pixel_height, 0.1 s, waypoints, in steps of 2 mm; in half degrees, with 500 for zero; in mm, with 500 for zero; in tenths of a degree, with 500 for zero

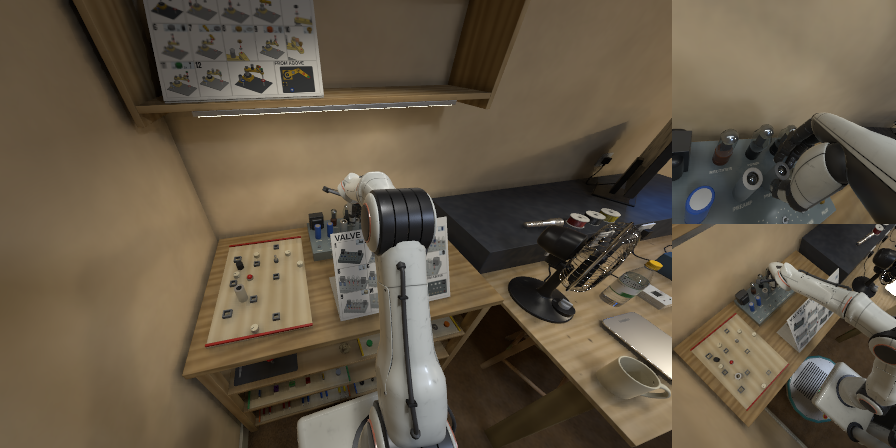R 91 605 825, -4 99 11, 47 -8 88, 26, tips 21 42 177, 34 89 179, 8 90 178, -15 61 79, -31 60 72. Base. Camera 1545, 0 61 79, 100 0 0

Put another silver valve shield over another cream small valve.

R355219470500500500511t500495500i499507500m500506500r500499502l500499502 B500500500
